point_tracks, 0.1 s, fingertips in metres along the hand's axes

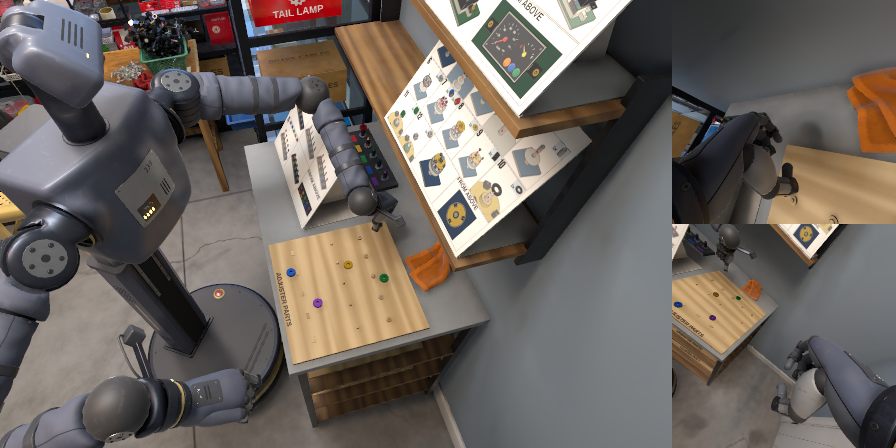R -173 294 689, 1 58 81, 93 -31 21, 11, tips 17 28 107, 17 66 108, 6 43 74, -10 40 66, -21 39 60. L 143 -8 1231, 2 57 82, -59 67 -46, 21, tips 17 -22 107, 17 -72 107, 6 -44 74, -10 -41 66, -22 -39 60. Base. Camera 1082, -1 -58 -81
0: (214.0, 378.9, 0.592)
1: (222.6, 402.3, 0.686)
2: (240.9, 394.9, 0.692)
3 thumb: (0.017, 0.028, 0.107)
4 index: (0.017, 0.066, 0.108)
5 middle: (0.006, 0.043, 0.074)
6 ring: (-0.010, 0.040, 0.066)
7 little: (-0.021, 0.039, 0.060)
10: (386.2, 195.3, 1.133)
11: (379.1, 225.0, 1.222)
12: (386.3, 215.9, 1.240)
13 thumb: (0.017, -0.022, 0.107)
14 index: (0.017, -0.072, 0.107)
15 middle: (0.006, -0.044, 0.074)
16 ring: (-0.010, -0.041, 0.066)
17 little: (-0.022, -0.039, 0.060)
base: (0.000, 0.000, 0.000)

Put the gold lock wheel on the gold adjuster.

0: (214.0, 379.1, 0.592)
1: (222.5, 402.5, 0.686)
2: (241.0, 395.0, 0.693)
5 middle: (0.006, 0.043, 0.073)
7 little: (-0.021, 0.039, 0.059)
10: (370.4, 208.5, 1.110)
11: (363.7, 237.9, 1.199)
12: (372.2, 229.1, 1.217)
15 middle: (0.006, -0.044, 0.073)
17 little: (-0.021, -0.039, 0.059)
